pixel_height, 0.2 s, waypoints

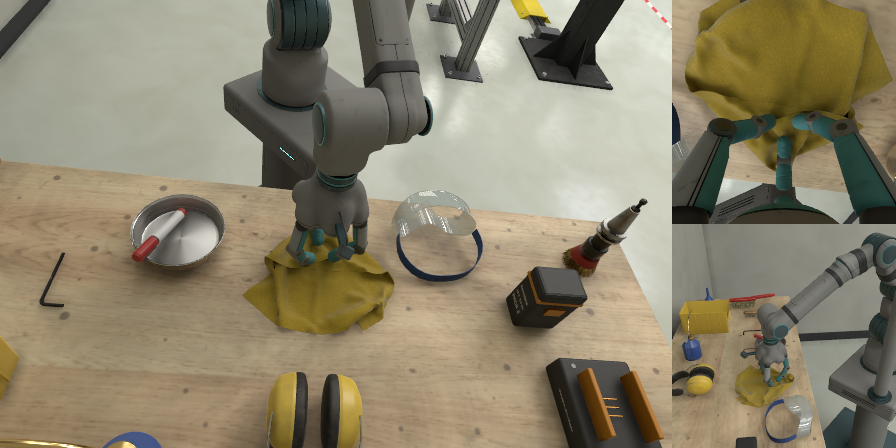R 68 633 445, 0 100 0, -94 0 33, 28, tips 0 -24 179, 21 12 179, -21 12 178. Camera 654, 12 78 62, 99 -15 0

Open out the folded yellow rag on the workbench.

R320249020500500500493t500505500i496498500m503498501
